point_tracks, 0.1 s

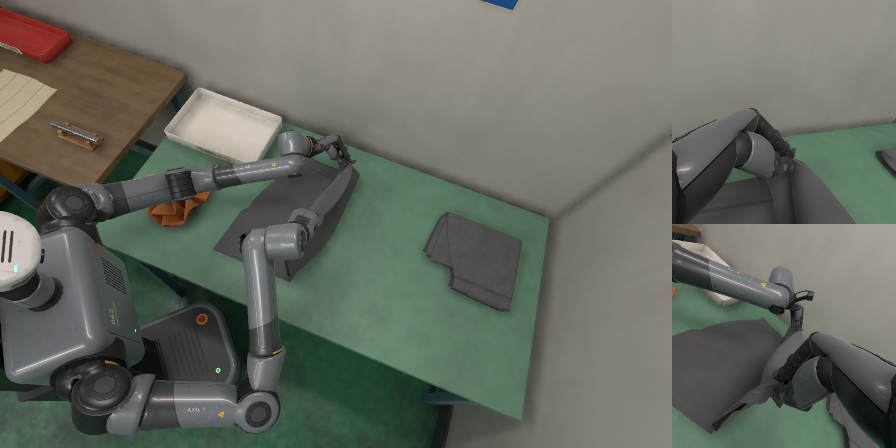R -97 27 980, -6 43 90, 30 -85 43, 0, tips 16 35 124, 24 49 124, 6 50 126, -13 48 121. L 32 -214 1230, 60 57 56, -37 82 -43, 0, tips 16 -39 125, 24 -53 126, 6 -54 125, -13 -48 121. Base. Camera 1162, 8 -44 -90
0: (297.1, 212.6, 0.873)
1: (297.4, 236.4, 0.976)
2: (300.0, 230.0, 0.985)
3: (0.016, 0.035, 0.124)
4: (0.024, 0.049, 0.124)
5: (0.006, 0.050, 0.126)
6: (-0.013, 0.048, 0.121)
10: (322.4, 134.4, 1.162)
11: (343.4, 161.7, 1.226)
12: (345.6, 157.3, 1.234)
13: (0.016, -0.039, 0.125)
14: (0.024, -0.053, 0.126)
15: (0.006, -0.054, 0.125)
16: (-0.013, -0.048, 0.121)
base: (0.000, 0.000, 0.000)

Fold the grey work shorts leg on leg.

0: (294.5, 212.1, 0.874)
1: (296.3, 236.5, 0.977)
2: (298.9, 230.1, 0.986)
3: (0.020, 0.065, 0.111)
4: (0.023, 0.033, 0.117)
5: (0.006, 0.039, 0.120)
10: (321.6, 134.5, 1.165)
11: (343.0, 161.7, 1.227)
12: (345.1, 157.2, 1.236)
13: (0.021, -0.071, 0.110)
14: (0.022, -0.033, 0.117)
15: (0.006, -0.046, 0.121)
16: (-0.012, -0.048, 0.121)
base: (0.000, 0.000, 0.001)
